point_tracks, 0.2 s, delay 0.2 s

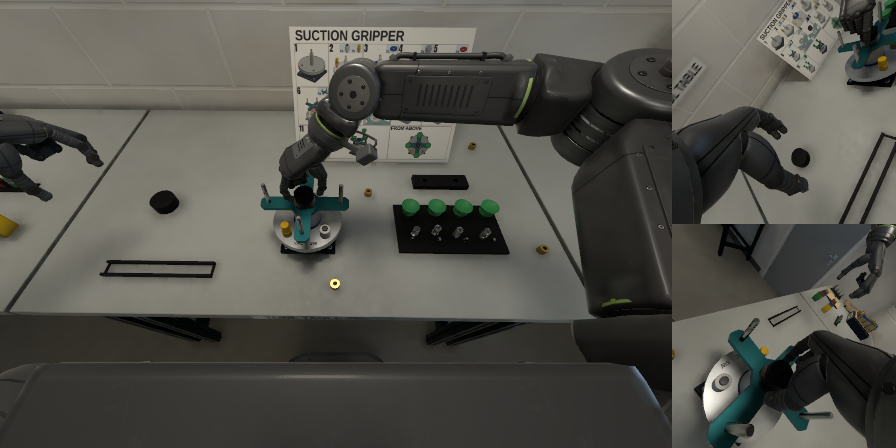R -58 -57 463, 2 53 85, -97 21 -11, 27, tips 13 12 105, 13 67 105, 6 36 54, -8 33 49, -18 35 44. L -398 -72 367, 0 54 84, -42 76 -49, 64, tips 12 -1 105, 20 -78 105, 5 -78 105, -9 -34 56, -18 -33 50. Base. Head 0 57. Camera 492, 0 -54 -84
0: (293.5, 140.9, 0.361)
1: (316.4, 190.3, 0.465)
2: (291.5, 195.3, 0.460)
3: (0.013, 0.012, 0.105)
4: (0.013, 0.067, 0.105)
5: (0.006, 0.036, 0.054)
6: (-0.008, 0.033, 0.049)
7: (-0.018, 0.035, 0.044)
10: (-33.9, 96.3, 0.266)
11: (39.0, 194.7, 0.346)
12: (93.1, 156.9, 0.388)
13: (0.012, -0.001, 0.105)
14: (0.020, -0.078, 0.105)
15: (0.005, -0.078, 0.105)
16: (-0.009, -0.034, 0.056)
17: (-0.018, -0.033, 0.050)
base: (0.000, 0.000, 0.000)
head: (0.001, 0.999)

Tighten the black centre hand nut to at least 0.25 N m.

0: (294.0, 140.5, 0.360)
1: (313.7, 187.7, 0.468)
2: (291.8, 199.1, 0.454)
3: (0.012, 0.012, 0.105)
5: (0.006, 0.036, 0.062)
6: (-0.008, 0.033, 0.053)
7: (-0.018, 0.033, 0.048)
10: (-34.2, 96.6, 0.266)
11: (38.6, 194.9, 0.347)
12: (93.0, 157.0, 0.388)
14: (0.019, -0.078, 0.105)
